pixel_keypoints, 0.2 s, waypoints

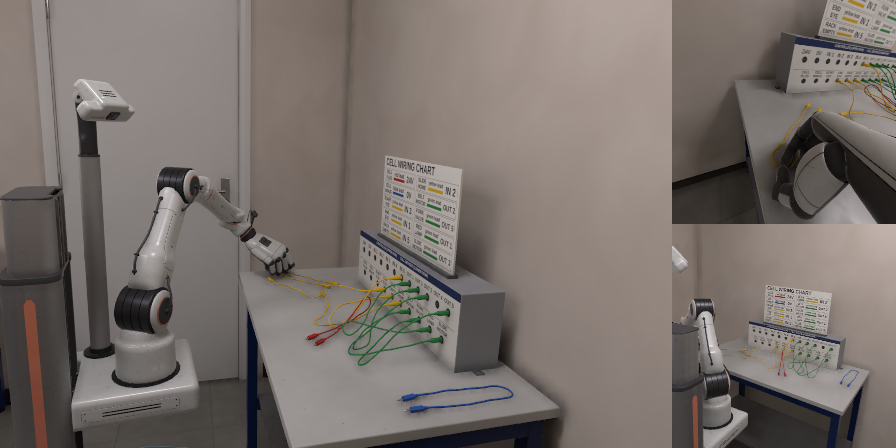R -217 192 1887, 14 82 55, 91 11 -40, 0, tips 25 53 154, 26 79 156, 9 63 97, -14 58 87, -31 57 78. Base. Camera 573, 4 -98 -20

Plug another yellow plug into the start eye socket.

R437536500440571501447572499t500492500i498509501m500499503r500499507l501497505 B500500500
